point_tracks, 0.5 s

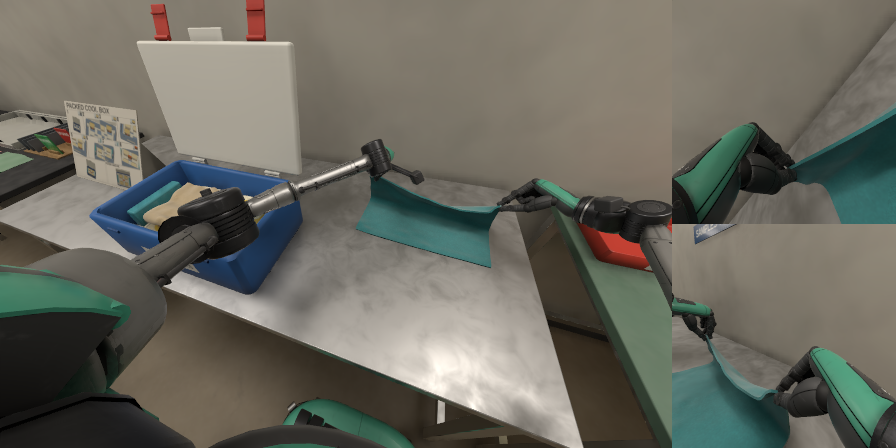R 440 -50 587, -57 28 77, 1 -94 34, 0, tips 15 39 125, 17 52 126, 7 45 63, -10 43 56, -22 42 51. L 130 -155 702, -8 35 93, -43 83 -35, 0, tips 17 -36 126, 22 -50 125, 4 -49 125, -12 -47 122, -28 -49 109. Base. Head 20 40. Camera 1332, -3 -71 -71
0: (565.2, 185.2, 0.494)
1: (503.8, 207.5, 0.584)
2: (501.8, 200.6, 0.590)
3: (0.015, 0.039, 0.125)
4: (0.017, 0.052, 0.126)
5: (0.007, 0.045, 0.063)
6: (-0.010, 0.043, 0.056)
7: (-0.022, 0.042, 0.051)
10: (388.1, 148.3, 0.590)
11: (375.4, 176.0, 0.699)
12: (377.7, 171.1, 0.706)
13: (0.017, -0.036, 0.126)
14: (0.022, -0.050, 0.125)
15: (0.004, -0.049, 0.125)
16: (-0.012, -0.047, 0.122)
17: (-0.028, -0.049, 0.109)
base: (0.000, 0.000, 0.000)
head: (0.351, 0.697)

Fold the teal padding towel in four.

0: (562.7, 193.4, 0.485)
1: (503.9, 220.7, 0.568)
2: (500.2, 213.6, 0.576)
3: (0.018, 0.066, 0.114)
4: (0.022, 0.028, 0.115)
10: (385.5, 158.7, 0.575)
11: (370.5, 186.7, 0.680)
12: (373.0, 181.9, 0.689)
13: (0.017, -0.064, 0.115)
14: (0.020, -0.037, 0.120)
15: (0.005, -0.043, 0.122)
17: (-0.028, -0.050, 0.109)
